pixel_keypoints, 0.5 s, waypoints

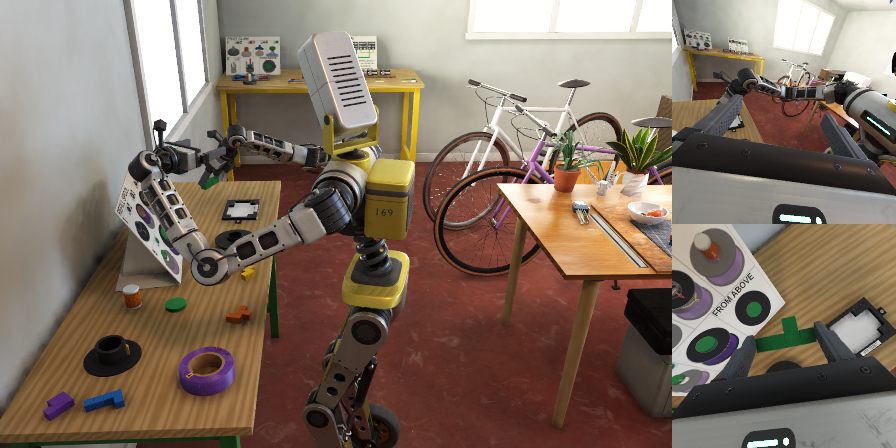R -438 -159 1947, -55 60 58, 40 -42 82, 80. L -355 -206 1504, 48 -33 81, 88 24 -42, 110. Base. Camera 951, 0 -89 -45

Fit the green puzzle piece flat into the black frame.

R424413593404455581409441577 L336400500 B500500500
